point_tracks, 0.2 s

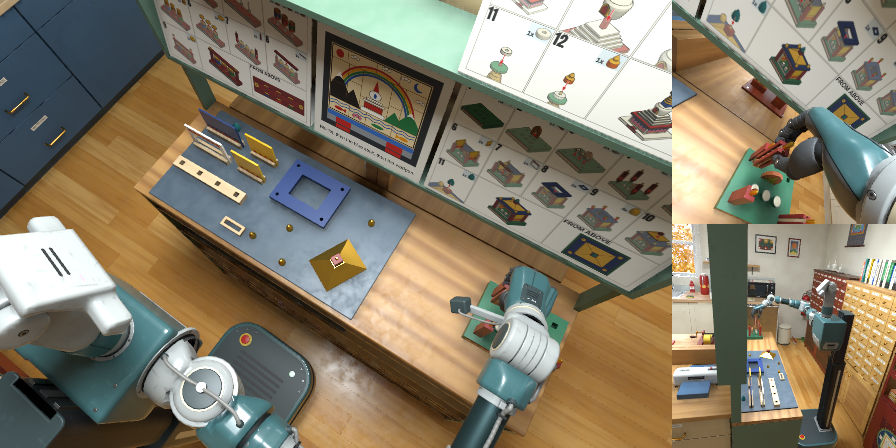R 330 129 808, 13 24 96, 48 -87 15, 14, tips 15 31 124, 23 60 125, 7 60 125, -10 43 56, -22 42 51. Base. Camera 1027, -5 -39 -92
0: (526.5, 284.0, 0.693)
1: (503.8, 298.4, 0.806)
2: (511.2, 282.5, 0.811)
3: (0.015, 0.031, 0.124)
4: (0.023, 0.060, 0.125)
5: (0.007, 0.060, 0.125)
6: (-0.010, 0.043, 0.056)
7: (-0.022, 0.042, 0.051)
base: (0.000, 0.000, 0.000)

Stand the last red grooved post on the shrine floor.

0: (572.1, 308.3, 0.668)
1: (544.1, 316.5, 0.782)
2: (548.4, 306.8, 0.785)
3: (0.017, 0.050, 0.117)
4: (0.022, 0.050, 0.122)
5: (0.006, 0.050, 0.121)
6: (-0.011, 0.043, 0.056)
7: (-0.021, 0.041, 0.051)
